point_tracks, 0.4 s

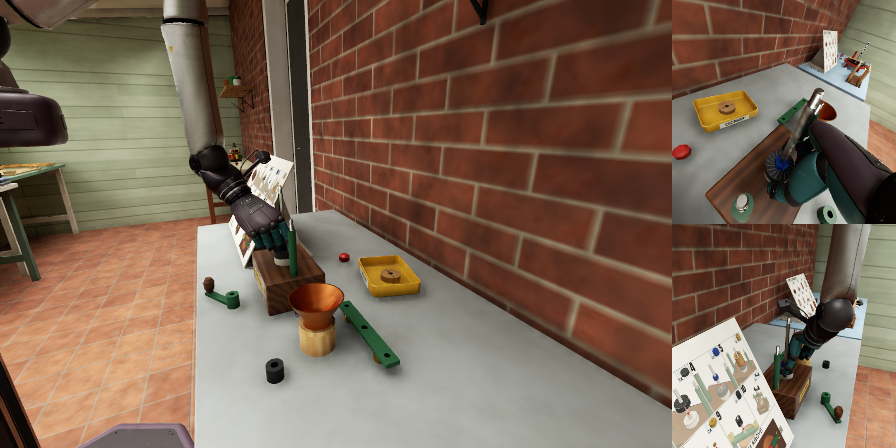R -114 53 651, 30 80 51, 66 22 -72, 33, tips 15 14 124, 15 78 125, 7 45 63, -10 43 56, -22 42 51. Base. Camera 348, -2 -95 -31
0: (259.0, 200.9, 0.589)
1: (276.3, 244.3, 0.670)
2: (289.3, 251.0, 0.632)
3: (0.015, 0.014, 0.124)
4: (0.015, 0.078, 0.125)
5: (0.007, 0.045, 0.063)
6: (-0.010, 0.043, 0.056)
7: (-0.022, 0.042, 0.051)
base: (0.000, 0.000, 0.000)

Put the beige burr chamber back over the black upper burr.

0: (257.4, 197.9, 0.585)
1: (274.1, 241.4, 0.669)
2: (289.1, 249.1, 0.625)
3: (0.015, 0.008, 0.124)
4: (0.015, 0.085, 0.126)
5: (0.007, 0.043, 0.072)
6: (-0.010, 0.040, 0.064)
7: (-0.021, 0.039, 0.057)
